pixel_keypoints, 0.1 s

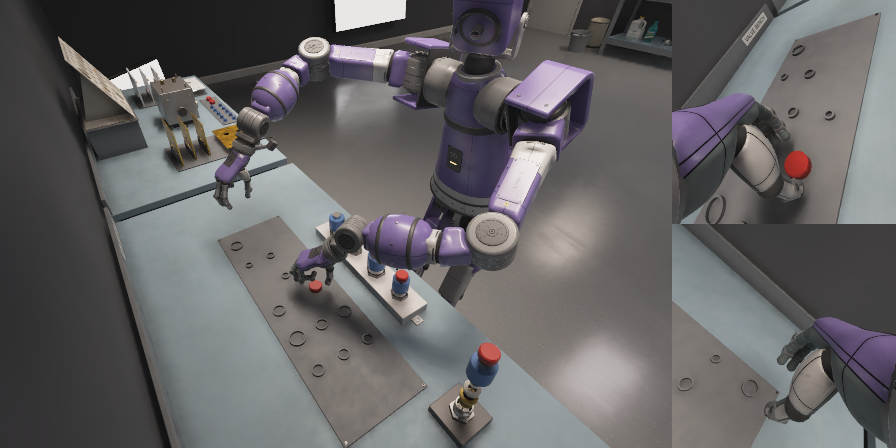R -286 -72 1057, 2 76 65, -72 46 -51, 50, tips 15 14 124, 24 80 126, 7 79 126, -10 40 66. L -57 149 981, 2 76 65, 98 11 -16, 54, tips 15 -12 124, 24 -81 125, 6 -82 125, -10 -40 66. Base. Camera 789, -2 -76 -65

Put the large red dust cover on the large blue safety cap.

R393408500413453502390470498t500499500i500500500m500500500r500500500 L475532501490583501467578500t500500500i500500500m500500500r500500500
